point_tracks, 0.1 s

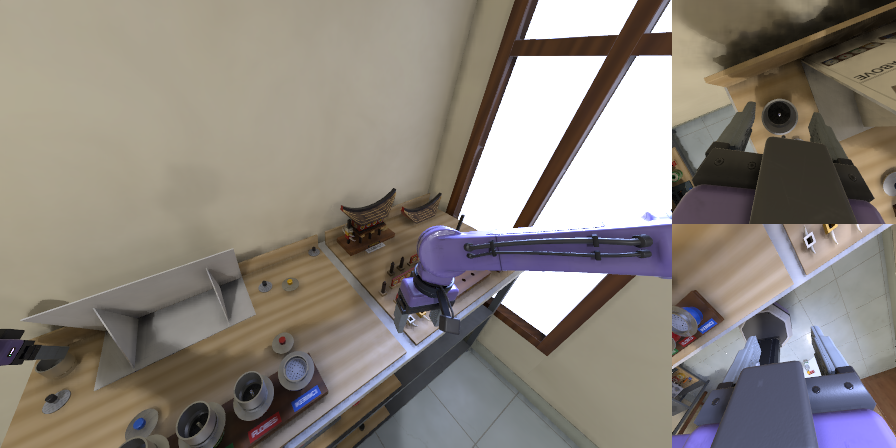R 178 213 509, 0 81 58, 98 -10 14, 74. L -748 330 594, 0 50 87, 100 0 0, 78. Base. Camera 715, 0 -81 -58
0: (428.9, 284.1, 0.439)
1: (395.8, 323.6, 0.502)
2: (435.7, 316.6, 0.516)
10: (-19.5, 351.0, 0.490)
11: (61.7, 351.8, 0.594)
12: (23.6, 351.7, 0.594)
base: (0.000, 0.000, 0.000)

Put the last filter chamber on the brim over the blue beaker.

0: (429.1, 284.2, 0.439)
1: (395.9, 323.7, 0.502)
2: (435.8, 316.7, 0.516)
10: (-18.6, 351.1, 0.491)
11: (62.2, 352.0, 0.595)
12: (24.1, 351.9, 0.595)
